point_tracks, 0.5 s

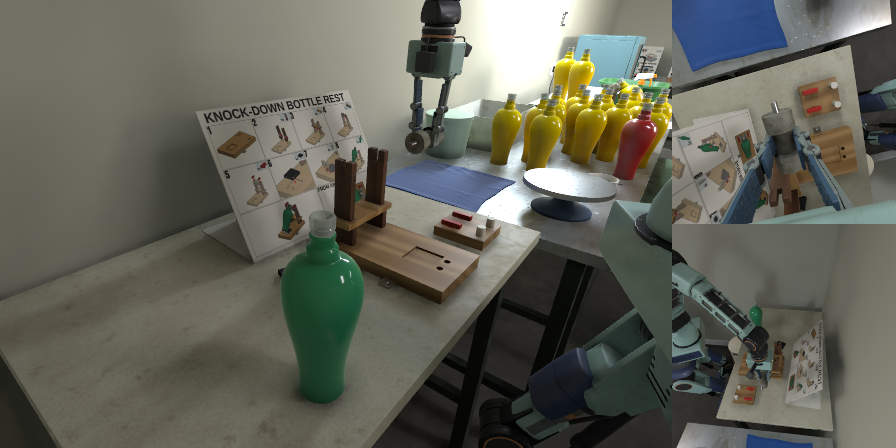R 191 -190 863, -3 89 45, 77 31 -56, 30. Base. Camera 420, 2 -89 -45
0: (432.1, 74.0, 0.809)
1: (414.3, 131.5, 0.877)
2: (435.2, 135.8, 0.849)
base: (0.000, 0.000, 0.000)

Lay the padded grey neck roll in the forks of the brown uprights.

0: (388.5, 47.5, 0.718)
1: (374.4, 114.5, 0.784)
2: (392.8, 117.8, 0.760)
